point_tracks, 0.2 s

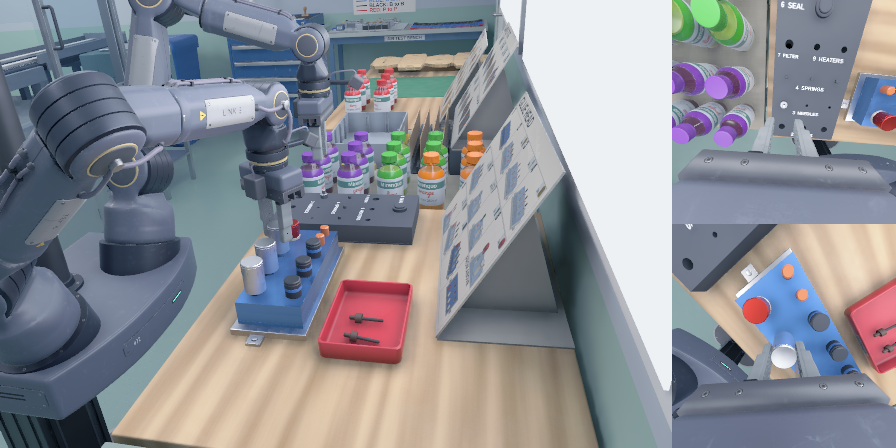R -101 13 947, 7 90 44, 73 26 -64, 32. L -34 -154 1163, 7 90 44, -22 44 -87, 28. Base. Camera 475, -7 -90 -44
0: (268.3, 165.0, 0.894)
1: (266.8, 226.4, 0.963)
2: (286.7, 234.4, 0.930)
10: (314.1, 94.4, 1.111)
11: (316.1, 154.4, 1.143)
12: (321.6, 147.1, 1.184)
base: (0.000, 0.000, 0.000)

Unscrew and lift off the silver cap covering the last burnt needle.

0: (268.6, 164.8, 0.894)
1: (265.0, 225.4, 0.967)
2: (289.1, 235.0, 0.926)
10: (314.1, 94.5, 1.111)
11: (316.1, 154.4, 1.143)
12: (321.7, 147.2, 1.184)
